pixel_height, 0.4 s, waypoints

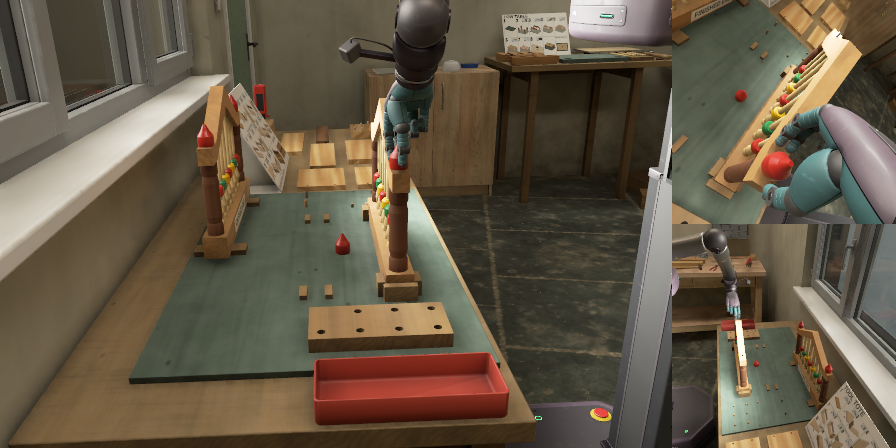R 98 245 966, 1 99 -11, -9 11 99, 45, tips 15 17 124, 23 77 126, 6 77 125, -10 40 66, -22 39 60. Base. Camera 510, -1 35 94, 100 3 0

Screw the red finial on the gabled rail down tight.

R398155266500383500501t500499500i500501500m500501500r500500500l500500500
